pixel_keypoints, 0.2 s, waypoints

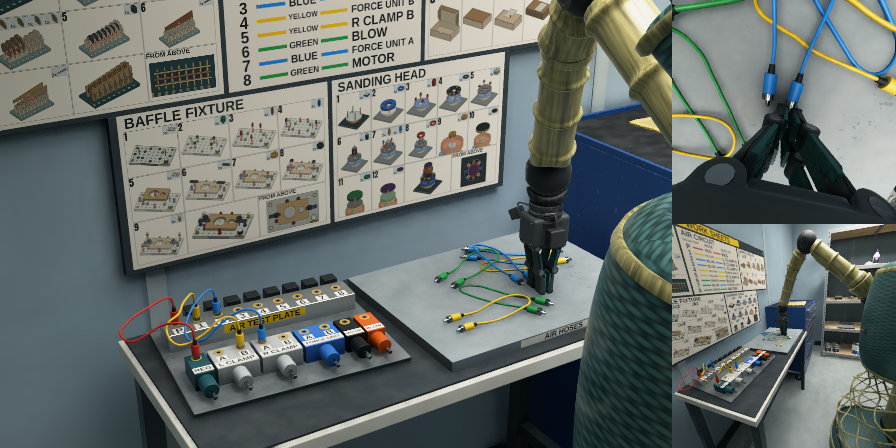R 402 113 1916, 2 91 41, 93 -16 32, 4. Base. Camera 931, -2 -91 -41

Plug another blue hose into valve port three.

R709500497698586496711581497 B500500500
